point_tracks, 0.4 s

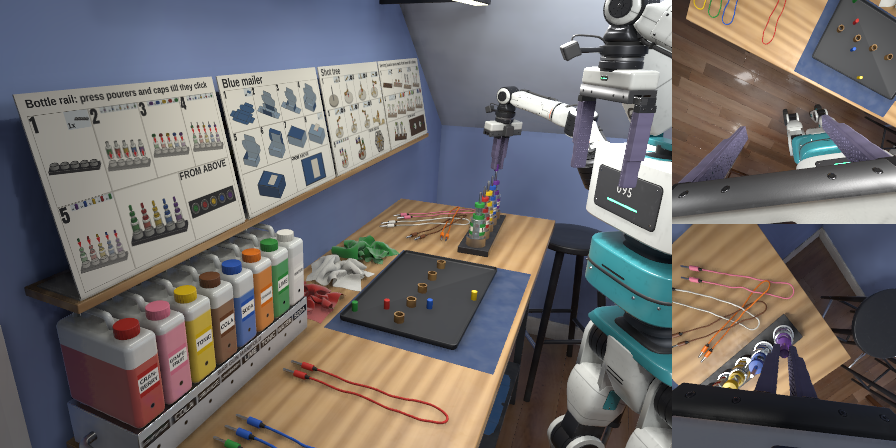R 601 -218 1906, -2 91 42, 96 -10 27, 15. L 456 -93 876, 0 94 34, -12 -34 93, 128. Base. Camera 1548, 0 -94 -34
0: (501.1, 133.0, 1.856)
1: (491.9, 164.9, 1.901)
2: (500.0, 164.3, 1.911)
10: (613.6, 97.1, 0.835)
11: (576.4, 159.2, 0.945)
12: (629.0, 179.9, 0.807)
base: (0.000, 0.000, 0.000)

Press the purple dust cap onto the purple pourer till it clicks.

0: (500.9, 135.5, 1.858)
1: (492.6, 167.3, 1.904)
2: (499.0, 166.8, 1.912)
10: (613.7, 97.1, 0.835)
11: (576.4, 159.2, 0.945)
12: (629.1, 179.9, 0.807)
